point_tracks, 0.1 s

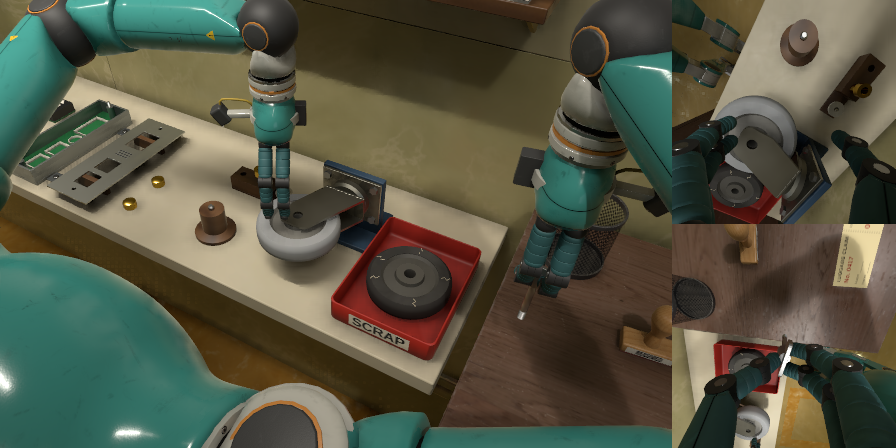R 199 44 534, -1 72 70, -32 66 -68, 2, tips 0 -11 145, 12 12 146, -12 4 145. L -83 -62 793, -1 73 68, 1 -68 73, 104, tips 0 62 146, 12 -59 147, -12 -60 147. Base. Camera 624, 1 -73 -69
0: (573.5, 172.6, 0.451)
1: (535.7, 259.4, 0.542)
2: (534.2, 275.3, 0.527)
3: (0.000, -0.011, 0.145)
4: (0.012, 0.012, 0.146)
5: (-0.012, 0.004, 0.145)
10: (273.6, 109.6, 0.711)
11: (282.1, 156.0, 0.839)
12: (275.1, 208.7, 0.748)
13: (0.000, 0.062, 0.146)
14: (0.012, -0.059, 0.147)
15: (-0.012, -0.060, 0.147)
base: (0.000, 0.000, 0.000)

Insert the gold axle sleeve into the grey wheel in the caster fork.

0: (573.9, 172.6, 0.451)
1: (536.0, 260.1, 0.541)
2: (534.6, 274.5, 0.527)
3: (0.000, 0.003, 0.138)
4: (0.012, 0.000, 0.141)
5: (-0.012, -0.006, 0.141)
10: (261.0, 98.2, 0.732)
11: (273.0, 148.0, 0.853)
12: (261.1, 191.7, 0.774)
13: (0.000, 0.056, 0.146)
14: (0.012, -0.048, 0.147)
15: (-0.012, -0.048, 0.147)
